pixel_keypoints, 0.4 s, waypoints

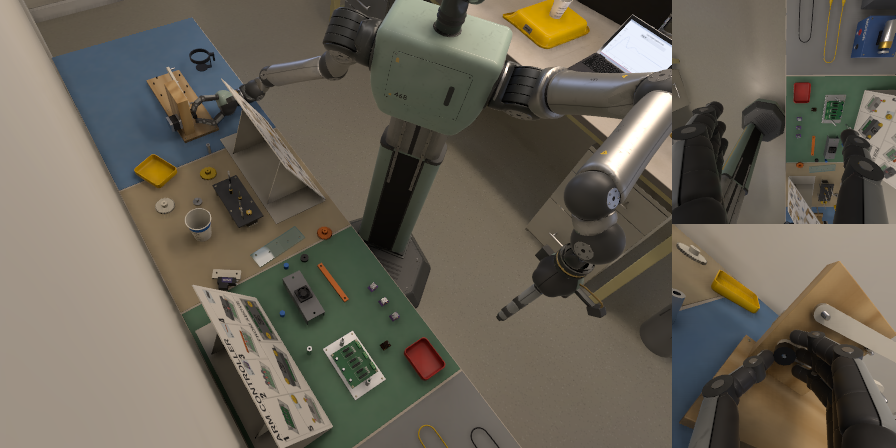R -497 -391 1662, -84 46 -29, -35 -87 -34, 23, tips 0 -20 145, 23 16 146, 0 20 147, -23 15 147. L 395 150 932, -8 53 84, -87 37 -32, 126, tips 0 76 145, 23 -74 147, 0 -74 147, -23 -74 147. Base. Camera 2160, 8 -53 -84

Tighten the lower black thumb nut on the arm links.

R392318500365347501359326499t500499500i500492500m500501500r500492500 L723570500 B500500500
